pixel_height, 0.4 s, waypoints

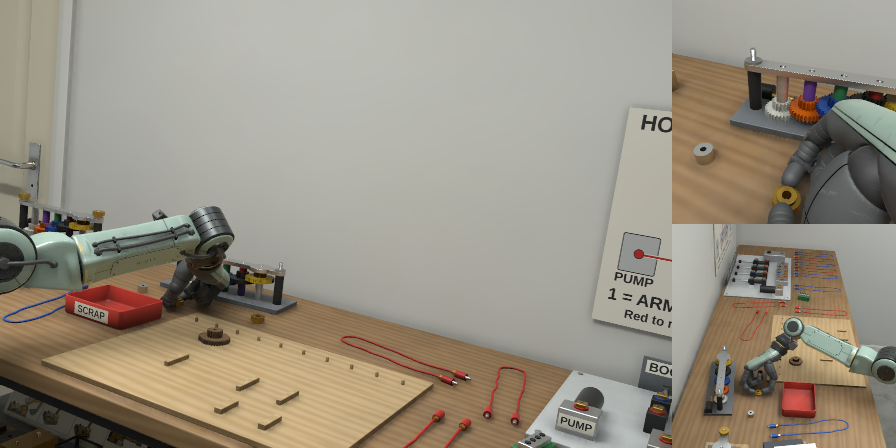R -264 435 1434, -49 85 22, 41 0 91, 9, tips 22 36 129, 24 74 131, 8 53 77, -13 50 68. Base. Camera 439, 2 17 99, 99 -12 0

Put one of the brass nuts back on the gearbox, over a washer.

R175298013500500499491t500505498i501493497m500500500r499502499 B500500500
